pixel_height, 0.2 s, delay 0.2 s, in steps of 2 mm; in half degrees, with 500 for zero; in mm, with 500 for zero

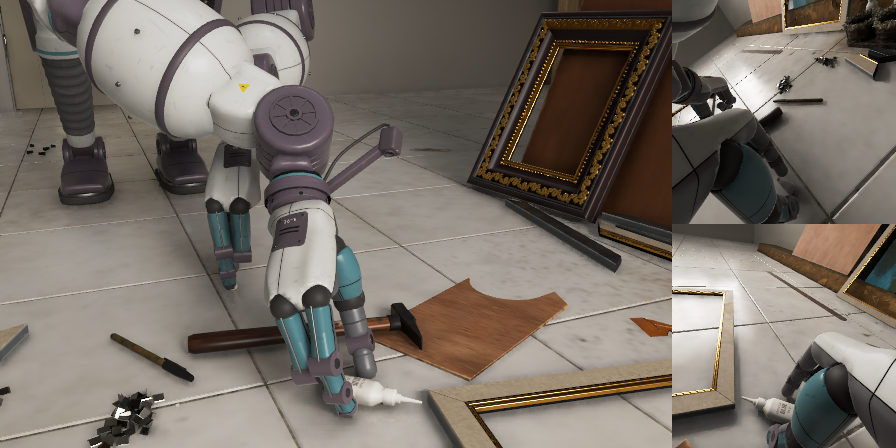R 14 310 504, 35 93 -13, -33 -1 -94, 24, tips 22 27 153, 22 89 155, 9 54 93. L -139 303 764, -3 100 0, -12 0 99, 15, tips 21 -33 153, 23 -83 155, 8 -54 93. Camera 331, 0 31 95, 100 1 0

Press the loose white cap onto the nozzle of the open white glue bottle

R352377011500500500501t499500500i500501500m500500499 L230271011500501500499t500500500i500500500m500500500
